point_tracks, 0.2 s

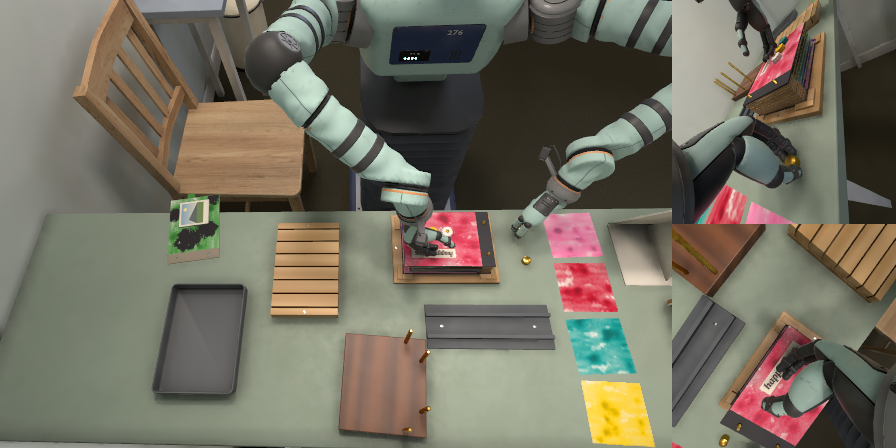R 210 46 851, 83 41 38, -51 26 82, 34, tips 13 15 105, 20 63 105, 6 61 105. L 415 9 945, 5 45 89, 73 -62 27, 12, tips 13 -25 105, 20 -49 105, 6 -50 105. Base. Camera 883, -5 -45 -89
0: (393.2, 221.6, 0.806)
1: (449.5, 243.0, 0.829)
2: (430.2, 248.8, 0.874)
3: (0.013, 0.015, 0.105)
4: (0.020, 0.063, 0.105)
5: (0.006, 0.061, 0.105)
10: (541.5, 200.0, 0.839)
11: (525.3, 222.5, 0.950)
12: (516.5, 231.4, 0.941)
13: (0.013, -0.025, 0.105)
14: (0.020, -0.049, 0.105)
15: (0.006, -0.050, 0.105)
base: (0.000, 0.000, 0.000)

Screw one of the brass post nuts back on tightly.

0: (393.1, 222.3, 0.807)
1: (450.1, 243.4, 0.829)
2: (429.5, 249.7, 0.877)
4: (0.020, 0.064, 0.105)
5: (0.006, 0.069, 0.106)
10: (541.5, 200.3, 0.838)
11: (523.6, 224.4, 0.948)
12: (518.1, 230.0, 0.943)
13: (0.013, -0.031, 0.103)
14: (0.019, -0.047, 0.104)
15: (0.005, -0.047, 0.105)
